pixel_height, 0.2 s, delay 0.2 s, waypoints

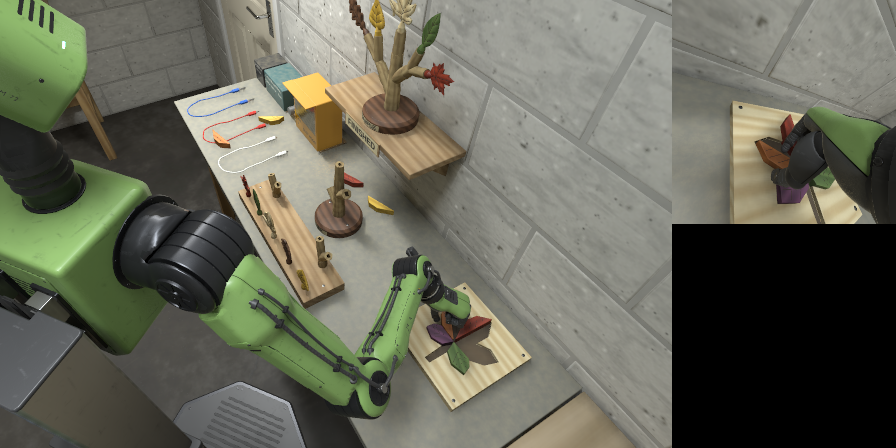R 270 946 494, 2 100 -4, 99 -2 -13, 17, tips 15 24 125, 15 69 125, 6 43 73, -10 40 66. Base. Camera 986, 0 77 64, 100 0 0

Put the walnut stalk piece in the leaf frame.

R448314060500499499501t500501500i500500500m500500501r500500500 B500500500
